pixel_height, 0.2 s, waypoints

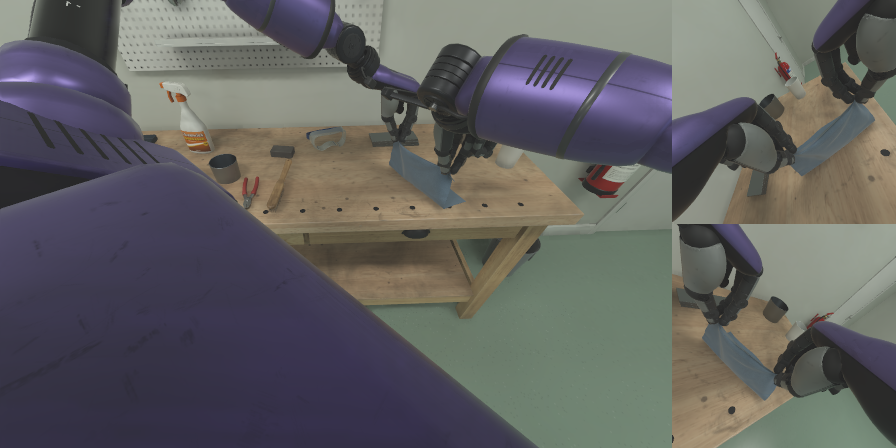R 317 435 645, 10 99 9, 72 -14 67, 0, tips 29 78 216, 41 101 217, 10 94 219, -17 75 98, -39 73 89. L 207 433 838, 13 99 6, -91 15 -39, 0, tips 27 -72 218, 42 -90 220, 10 -89 219, -18 -75 98, -39 -74 89. Camera 589, -1 72 69, 100 1 0

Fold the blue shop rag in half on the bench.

R441173135498500502500t500520492i498495498m500488495r500500500l501500500 L392140137498500503500t502472490i496512495m499513493r500500500l501500500
